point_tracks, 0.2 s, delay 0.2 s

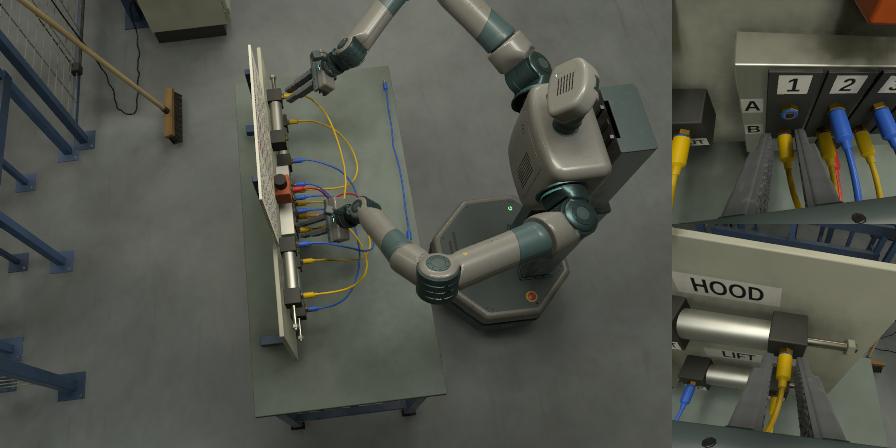R -143 -405 1880, -72 34 60, -12 -92 38, 24. L -97 18 1873, -70 21 68, -12 -98 18, 24. Base. Camera 2715, -4 -38 -93
0: (316.4, 74.7, 1.808)
1: (290.0, 99.3, 1.872)
2: (288.8, 87.5, 1.889)
10: (330.6, 220.5, 1.792)
11: (303.0, 221.8, 1.877)
12: (304.6, 235.8, 1.869)
base: (0.000, 0.000, 0.000)

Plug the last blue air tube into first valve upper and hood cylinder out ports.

0: (319.0, 73.4, 1.803)
1: (292.2, 97.9, 1.867)
2: (291.0, 86.2, 1.883)
10: (333.1, 219.9, 1.787)
11: (305.0, 220.4, 1.872)
12: (306.8, 236.0, 1.864)
